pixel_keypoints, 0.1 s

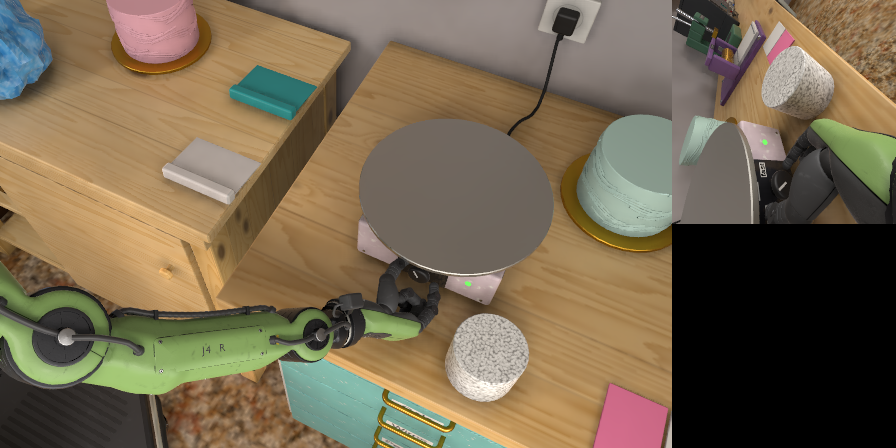R 122 76 874, 45 -66 60, 68 69 25, 30, tips 15 16 124, 15 78 125, 6 43 71, -10 40 63. Camera 827, 0 -55 -84

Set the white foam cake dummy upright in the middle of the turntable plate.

R549673495568560497592597498t500500500i500499500m500501503r500500502
